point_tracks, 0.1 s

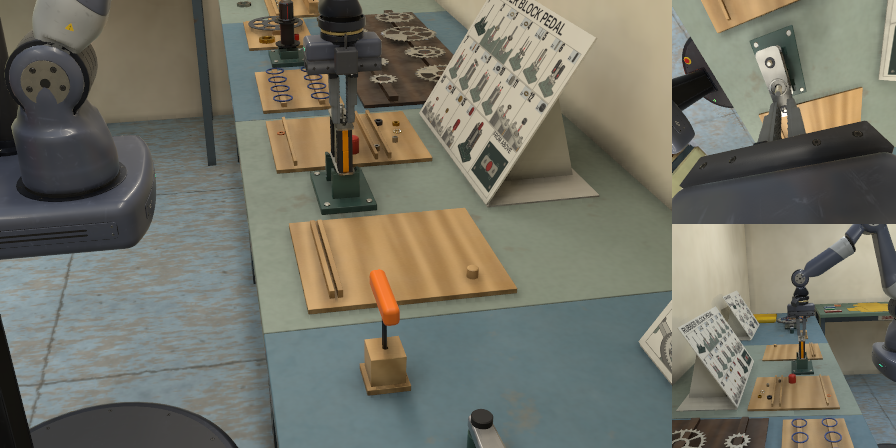R 11 -170 1280, 2 88 47, 99 -9 13, 11. Base. Camera 1456, -2 -88 -47
0: (341.0, 36.6, 1.223)
1: (332.0, 113.9, 1.278)
2: (352.1, 112.5, 1.282)
base: (0.000, 0.000, 0.000)

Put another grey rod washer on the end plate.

0: (340.9, 37.8, 1.225)
1: (329.7, 115.1, 1.280)
2: (354.1, 113.4, 1.285)
